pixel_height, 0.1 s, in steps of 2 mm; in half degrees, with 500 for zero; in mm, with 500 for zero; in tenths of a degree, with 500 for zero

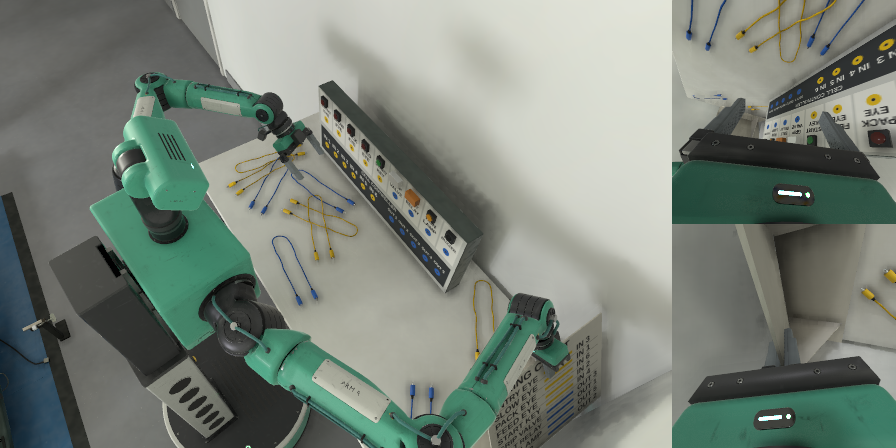R 495 1067 326, 41 85 -32, -47 50 73, 3. L -77 1060 961, 56 77 -32, 50 0 87, 110. Base. Camera 2127, 0 82 57, 100 0 0

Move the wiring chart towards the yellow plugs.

R546370527500500500497 L309162533500500500500 B500500500
